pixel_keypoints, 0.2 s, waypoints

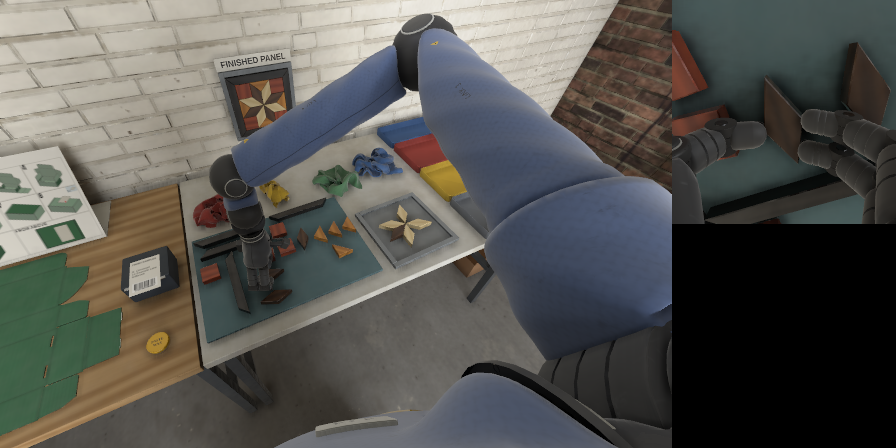R -204 149 827, 0 67 74, 2 74 -67, 28, tips 0 -27 159, 15 24 161, -15 24 161. Camera 1540, 0 -67 -74

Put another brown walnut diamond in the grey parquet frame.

R422537498431565495429582502t500502498i500497498m500497499
